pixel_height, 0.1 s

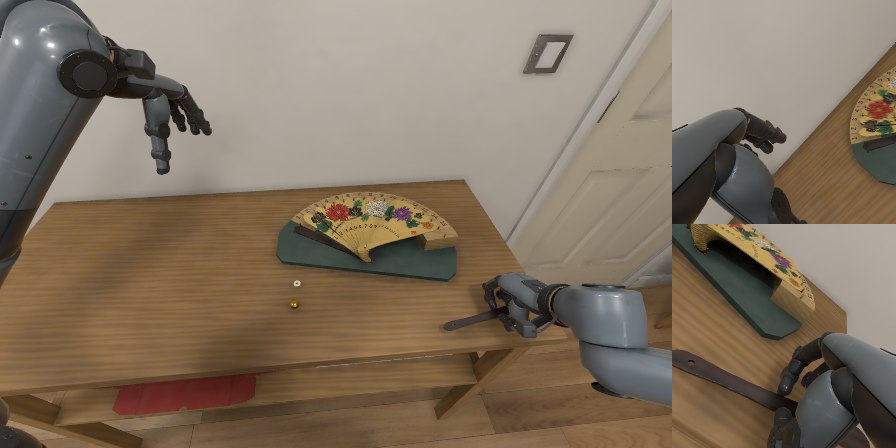R 329 550 291, 0 100 0, -9 0 100, 5, tips 18 30 108, 25 59 109, 6 45 63, -14 43 56. L -248 248 426, 0 100 0, -14 0 -99, 96, tips 17 13 122, 29 -106 123, 6 -107 125, -18 -107 121. Base. Head 8 45. Camera 594, 0 71 70, 100 0 0

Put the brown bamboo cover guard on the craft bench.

R498316032500500500495t502505498i500495498m500500500r500500500 L182144345 B500500500
